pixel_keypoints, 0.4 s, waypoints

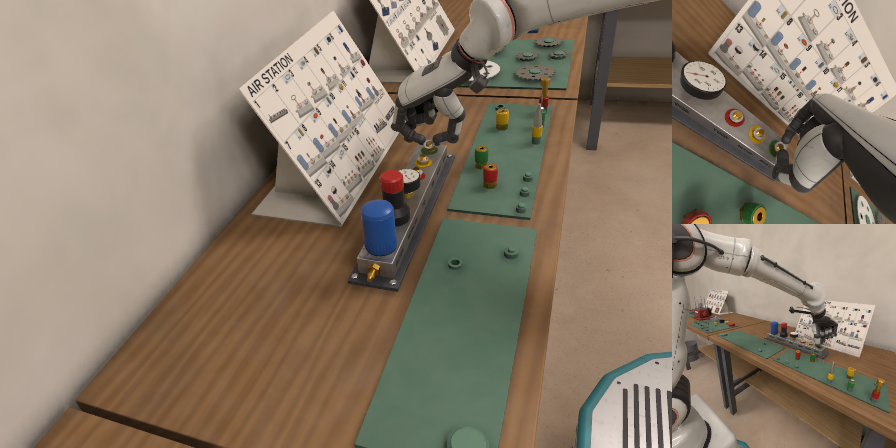R 188 -163 1129, 19 69 70, -92 -12 37, 4, tips 23 47 155, 26 81 156, 9 64 89, -14 61 80, -31 59 73. Base. Camera 598, -13 -80 -58

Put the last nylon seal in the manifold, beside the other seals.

R586307502599382501584380503t500497500i500501500m500500500r500500500l501500500 B500500500
